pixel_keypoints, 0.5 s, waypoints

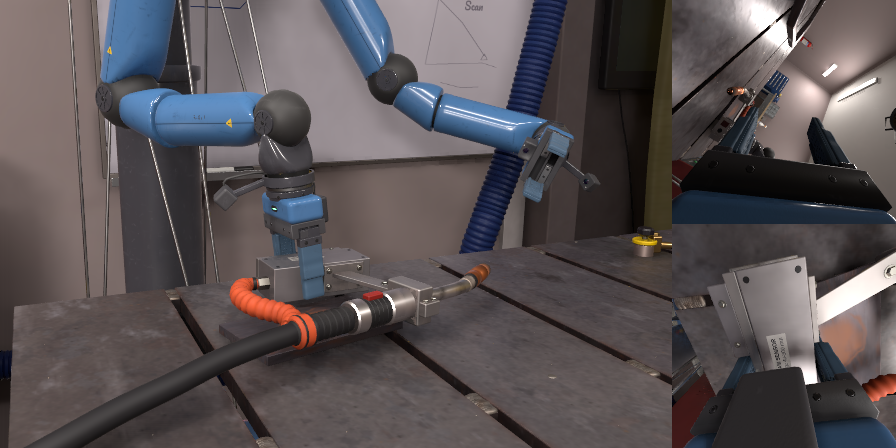R -49 79 961, 9 97 24, 47 17 -87, 71. L 326 -80 1089, -31 32 -89, 35 -84 -42, 70. Camera 333, 1 -97 -23

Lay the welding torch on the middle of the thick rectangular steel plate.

R454471504447582513481613492 L709394501719383501693457501
